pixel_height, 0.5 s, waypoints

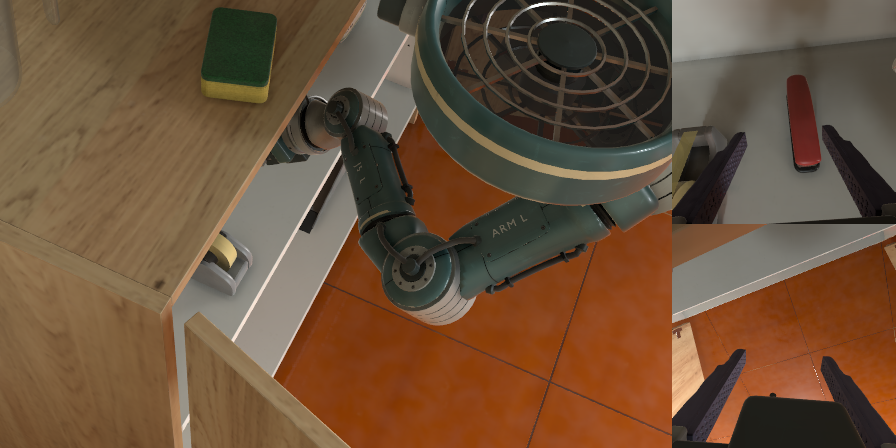R 234 806 841, 0 100 -7, 76 5 65, 80. L -48 965 763, -69 65 32, 42 0 91, 80. Camera 1056, 9 83 55, 99 -11 0

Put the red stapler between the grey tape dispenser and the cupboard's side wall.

R454025250500500500500 L227127090500500500500
